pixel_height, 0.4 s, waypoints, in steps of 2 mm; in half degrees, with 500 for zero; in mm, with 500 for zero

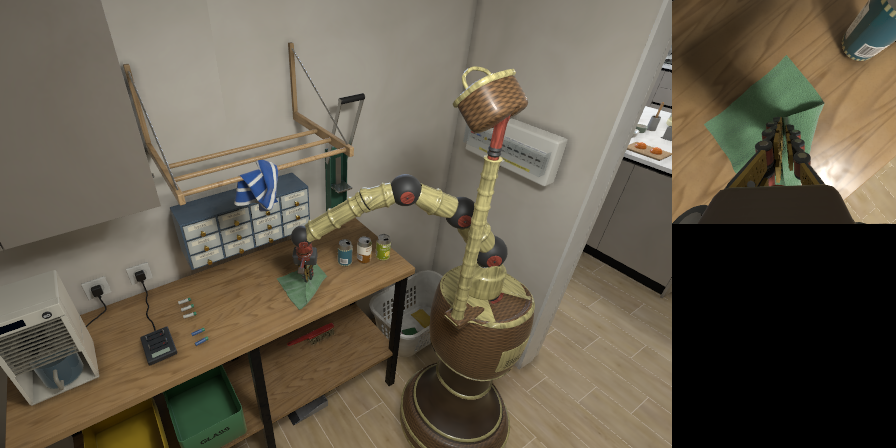R -122 1181 1308, 3 96 28, 100 0 -9, 5. Camera 2130, 0 57 82, 100 0 0

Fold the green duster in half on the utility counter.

R307274475500500500501
